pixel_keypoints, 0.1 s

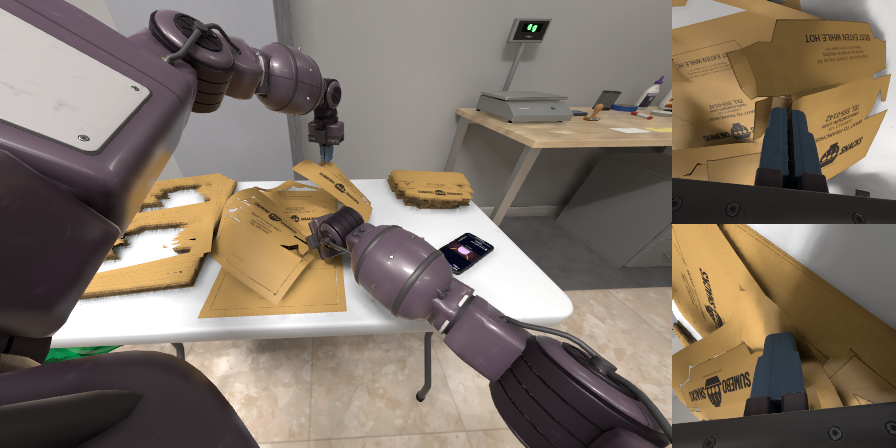R -47 46 598, -36 21 91, 36 93 -8, 0. L -28 -210 703, 0 78 62, 94 22 -28, 2. Camera 416, 0 -80 -60

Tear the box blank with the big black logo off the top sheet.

R497514508480519507484533506 L491361540493419536490418532
